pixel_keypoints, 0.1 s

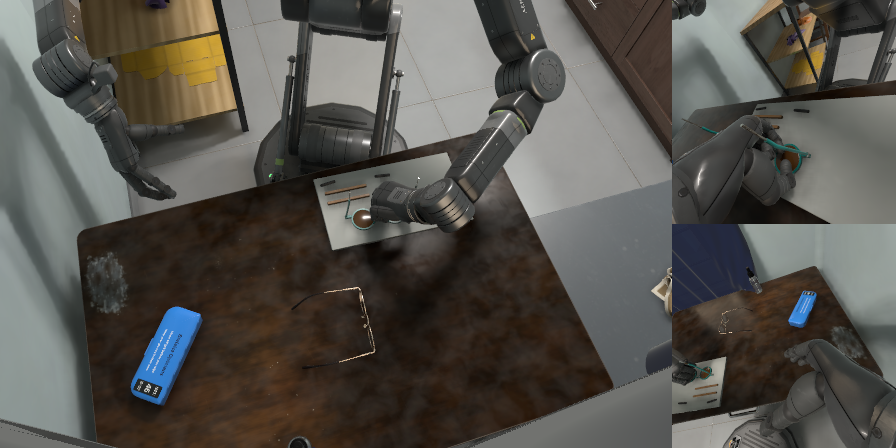R -290 -111 985, 71 15 69, -12 99 -9, 96, tips 15 -12 123, 21 106 124, 4 106 125, -13 107 122, -28 104 102. L 119 -23 1137, 4 38 92, 81 53 -26, 4, tips 18 -33 106, 18 -60 107, 6 -43 74, -10 -40 66, -22 -40 60. Base. Camera 1019, 1 -45 -89

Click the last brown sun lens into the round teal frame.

R271380500t500500500 L560446506559487506553480505t500500500i500500501m500500500r500500501l500500500
